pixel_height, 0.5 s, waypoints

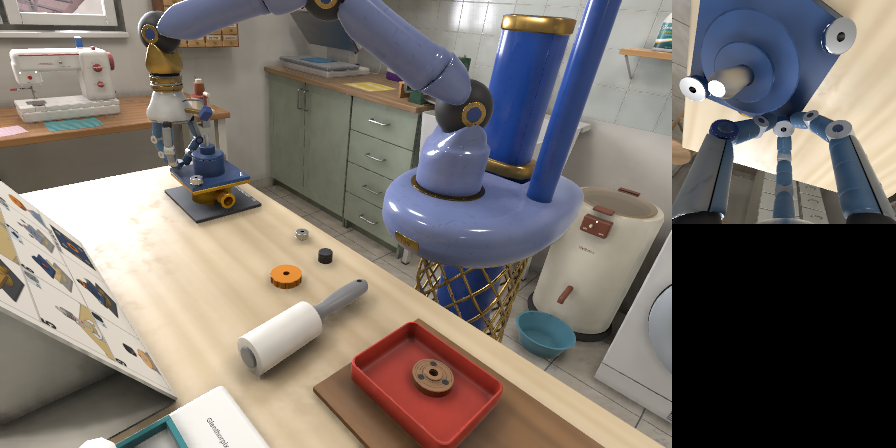R -325 322 837, 0 100 0, -80 0 -60, 19, tips 0 -18 146, 15 8 146, -15 9 146. Base. Camera 410, 3 48 88, 100 -6 0

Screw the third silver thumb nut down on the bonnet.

R176160088500512500507t500496500i503502501m497502500 B500500500
